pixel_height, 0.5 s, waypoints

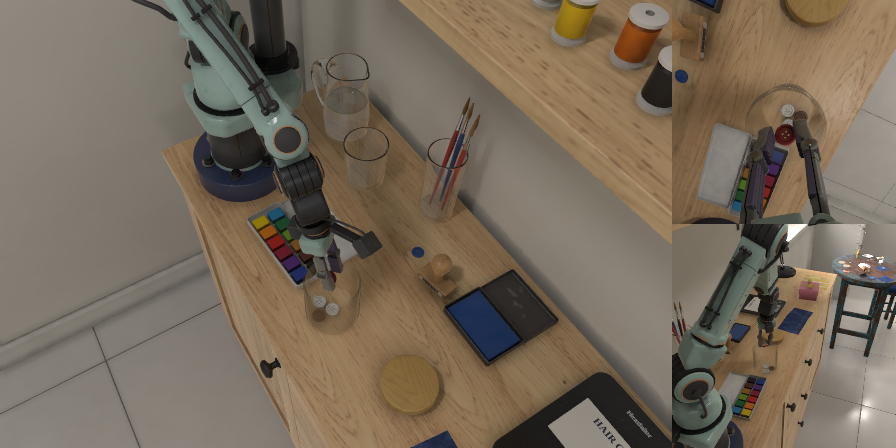R -7 714 422, 18 98 -7, -35 0 -94, 20. Camera 834, 0 82 58, 100 0 0

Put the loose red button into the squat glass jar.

R332297042504500511491
